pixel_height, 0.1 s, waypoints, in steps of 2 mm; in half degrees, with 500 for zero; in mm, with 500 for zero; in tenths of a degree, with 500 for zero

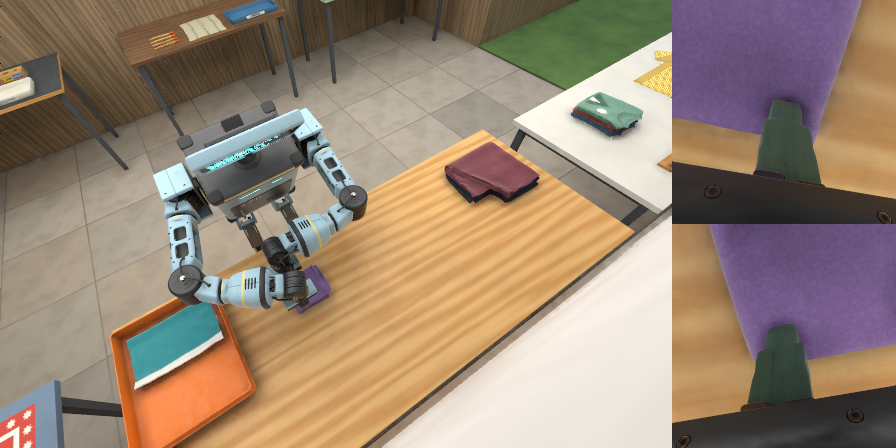R -205 1038 387, -7 99 13, 85 0 53, 0. L -254 1040 465, 4 100 -7, -85 0 -52, 0. Base. Camera 1874, -7 82 56, 100 8 0

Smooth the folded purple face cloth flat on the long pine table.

R301301416500500501500 L290281415499500501501 B500500500
